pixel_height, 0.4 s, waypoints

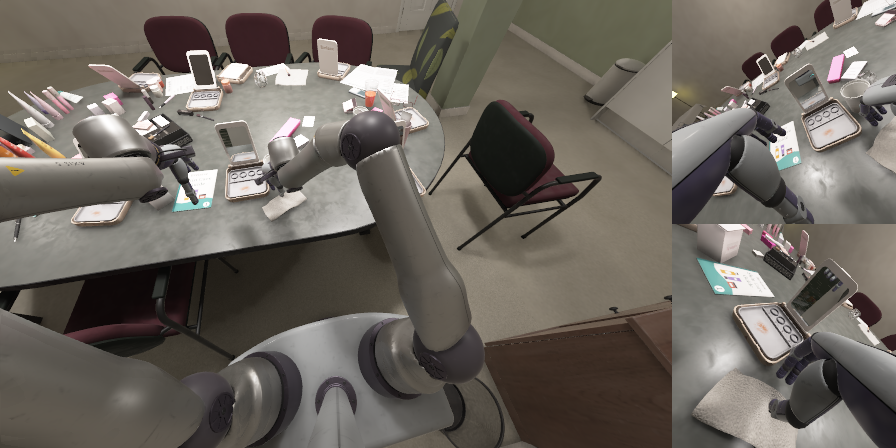R -212 628 539, 4 100 -5, -62 7 78, 32, tips 16 27 137, 25 76 138, 6 76 138, -14 76 133. L -395 462 421, 0 100 0, 39 0 -92, 106, tips 16 12 136, 28 -115 137, 5 -116 138, -18 -116 134. Camera 689, 0 85 53, 100 0 0

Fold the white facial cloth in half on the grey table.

R283179127506500505523t500488500i501511500m500512500r499512500 L191182228
